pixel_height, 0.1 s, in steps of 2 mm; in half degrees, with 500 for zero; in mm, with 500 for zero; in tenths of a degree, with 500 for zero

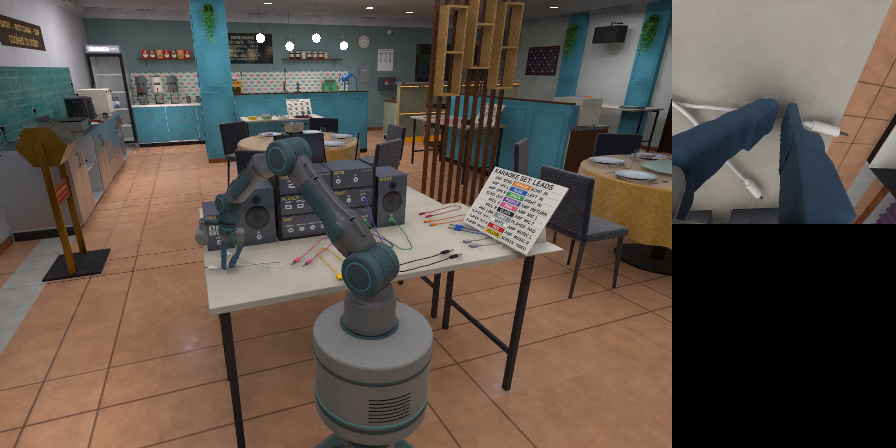R -420 696 1381, -13 99 -3, -96 -14 -23, 9. Base. Camera 1511, 0 36 93, 100 1 0

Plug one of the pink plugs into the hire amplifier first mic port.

R222265407500500500501 B500500500
